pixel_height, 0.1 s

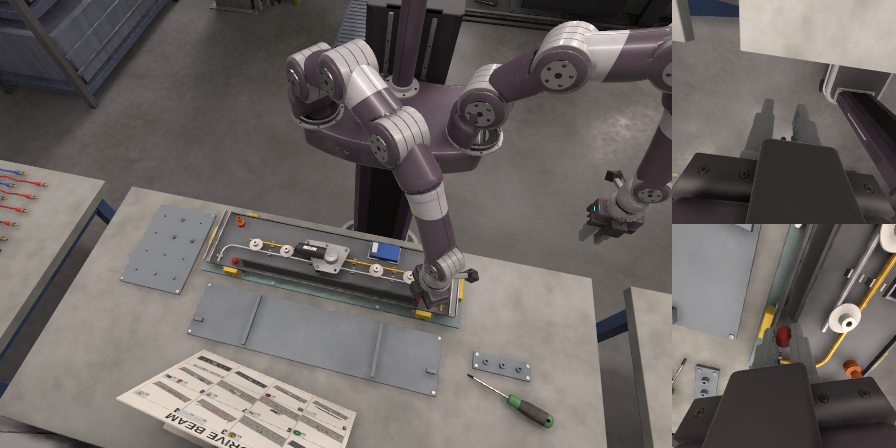R 196 940 322, -3 100 0, -29 -1 96, 17. L 613 854 451, 0 100 1, -96 0 28, 24. Base. Camera 1015, -2 87 50, 100 2 0

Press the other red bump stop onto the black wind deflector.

R422297074500501497483 L590235161500500500500 B500500500
